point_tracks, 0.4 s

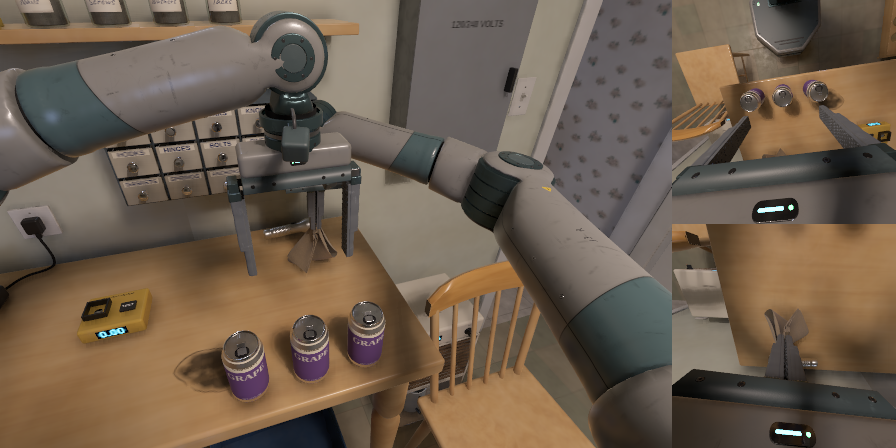R -49 -4 800, -4 69 72, -98 11 -16, 3. L -50 44 479, 0 83 55, -95 17 -25, 128. Camera 1458, 0 -83 -56
0: (314.3, 182.4, 0.713)
1: (319.0, 220.9, 0.802)
2: (309.6, 222.0, 0.798)
10: (294.7, 177.4, 0.413)
11: (247.4, 263.8, 0.461)
12: (349.0, 244.2, 0.498)

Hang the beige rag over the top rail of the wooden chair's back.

0: (340.1, 203.9, 0.734)
1: (342.0, 241.3, 0.818)
2: (333.9, 242.2, 0.815)
10: (294.5, 177.5, 0.413)
11: (247.2, 263.9, 0.461)
12: (348.9, 244.3, 0.498)
